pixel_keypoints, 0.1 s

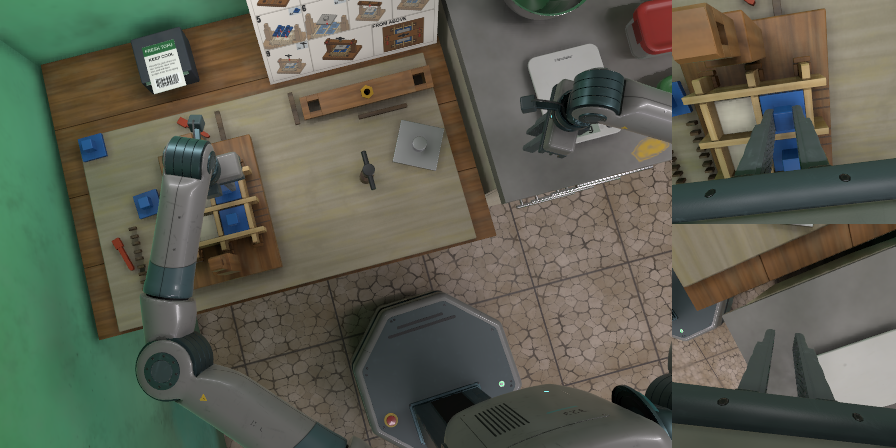R 410 -176 1057, -1 10 99, 26 -96 10, 24. L -244 -81 1101, 0 10 99, 97 -25 2, 23. Base. Camera 1199, 0 -10 -100

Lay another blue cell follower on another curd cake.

R719347500691388500696358500 L375428506393443505384446506 B500500500
